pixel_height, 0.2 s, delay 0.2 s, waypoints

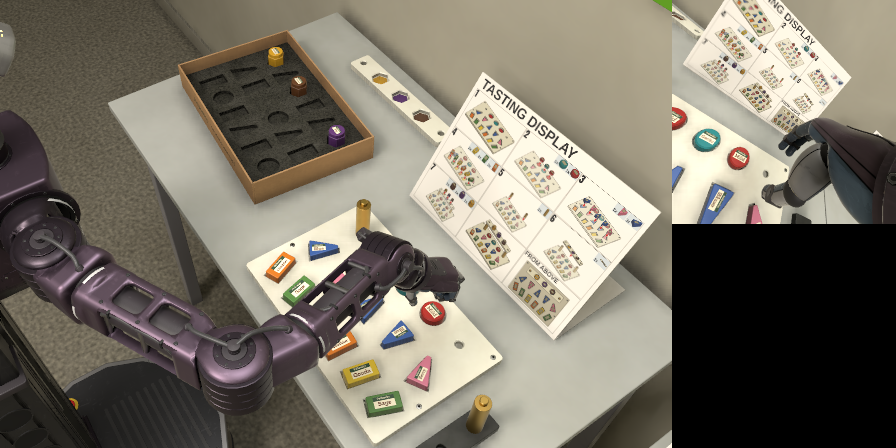R 156 968 623, 1 100 0, 91 -1 42, 47, tips 13 10 104, 19 69 105, 5 69 105, -8 34 55, -18 33 50. Base. Camera 1119, 0 78 62, 100 0 0

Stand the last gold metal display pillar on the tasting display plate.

R445319152499498499501t500500500i500500499r500500500l500500500 B500499500
